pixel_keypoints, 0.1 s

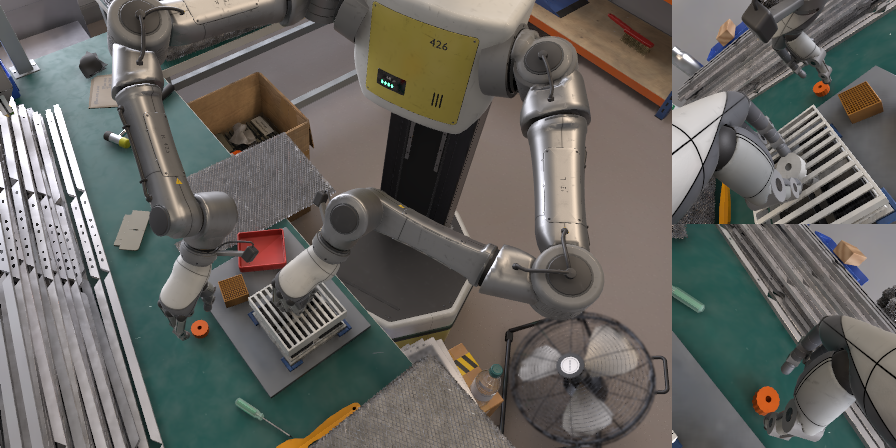R -264 183 1051, -2 57 82, -54 68 -49, 32, tips 13 17 134, 17 84 136, 7 47 80, -11 44 72. L -73 143 1030, -2 58 81, 81 -47 36, 16, tips 15 -28 134, 17 -71 135, 7 -48 68, -11 -47 60. Base. Camera 1026, 2 -58 -82

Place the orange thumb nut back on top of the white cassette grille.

R348597500370626500352657500t500500500i500500500m500500500r500500500 L458563502465608499455617504t501483495i502518495m500501501r500501500 B500500500
